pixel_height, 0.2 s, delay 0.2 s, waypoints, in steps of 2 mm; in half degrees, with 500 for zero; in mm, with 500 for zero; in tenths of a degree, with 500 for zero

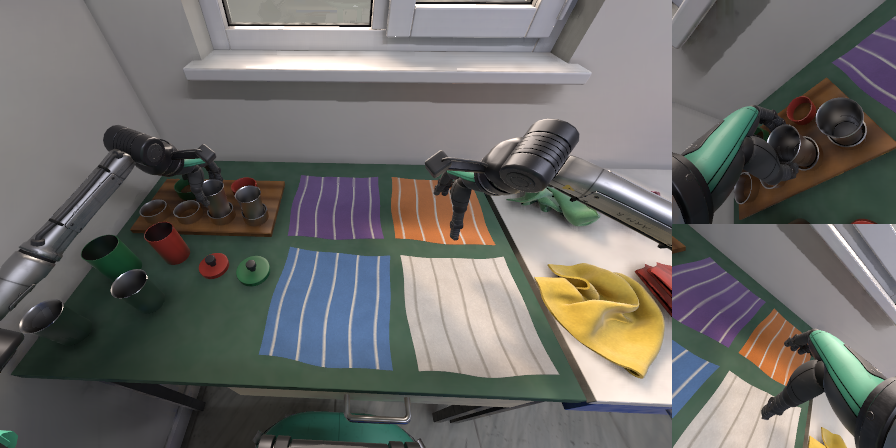R 216 367 357, 0 100 0, 4 0 100, 96, tips 15 -12 123, 21 106 124, 4 106 125, -13 107 122, -28 104 102. L -309 428 481, 0 100 0, -4 0 -100, 50, tips 14 -14 124, 24 -80 125, 7 -79 125, -10 -43 56, -22 -42 51. Base. Camera 1310, 0 75 66, 100 0 0

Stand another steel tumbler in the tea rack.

R446209471500500500500 L211194437499500500483t502485498i499508499m499506498r500500500l501501501 B500500500
